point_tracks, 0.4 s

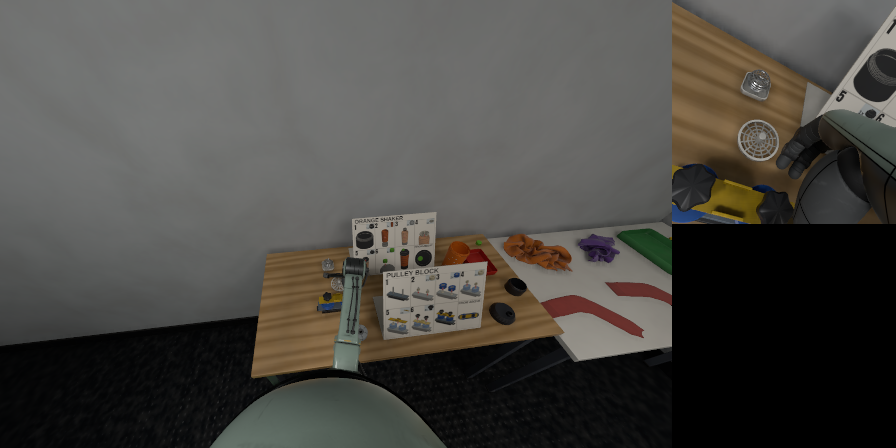R 51 288 973, -4 87 49, 13 -48 87, 68, tips 16 9 148, 30 96 150, 8 96 150, -13 49 79. Base. Head -5 43. Camera 976, 0 -73 -69
0: (348.5, 267.9, 0.914)
1: (345.8, 297.0, 0.935)
2: (347.6, 282.1, 1.011)
3: (0.016, 0.009, 0.148)
4: (0.030, 0.096, 0.150)
5: (0.008, 0.096, 0.150)
6: (-0.013, 0.049, 0.079)
base: (0.000, 0.000, 0.000)
head: (-0.080, 0.758)

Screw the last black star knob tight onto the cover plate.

0: (348.1, 267.8, 0.914)
1: (345.5, 295.5, 0.942)
2: (347.0, 283.2, 1.004)
3: (0.024, 0.016, 0.149)
